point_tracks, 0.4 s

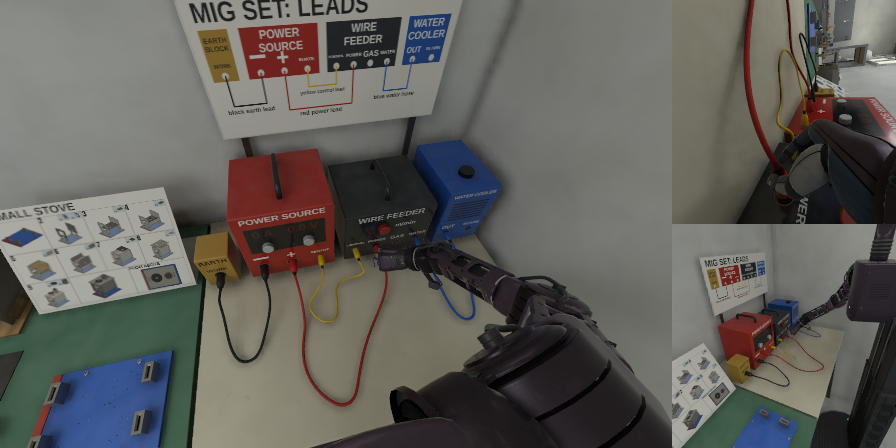R 139 109 827, -15 -2 99, -97 18 -14, 8, tips 12 24 104, 13 54 106, 5 36 62, -8 34 54, -18 33 49. Base. Head -27 50. Camera 757, 0 -64 -77
0: (395.8, 266.5, 0.708)
1: (385.6, 258.4, 0.829)
2: (376.7, 260.2, 0.825)
3: (0.012, 0.024, 0.104)
4: (0.013, 0.054, 0.106)
5: (0.005, 0.036, 0.062)
6: (-0.008, 0.034, 0.054)
7: (-0.018, 0.033, 0.049)
base: (0.000, 0.000, 0.000)
head: (-0.471, 0.873)

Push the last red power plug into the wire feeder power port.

0: (395.8, 266.7, 0.711)
1: (384.4, 258.8, 0.831)
2: (378.1, 260.1, 0.828)
3: (0.012, 0.030, 0.104)
4: (0.013, 0.047, 0.106)
6: (-0.008, 0.034, 0.055)
7: (-0.018, 0.032, 0.050)
head: (-0.470, 0.873)
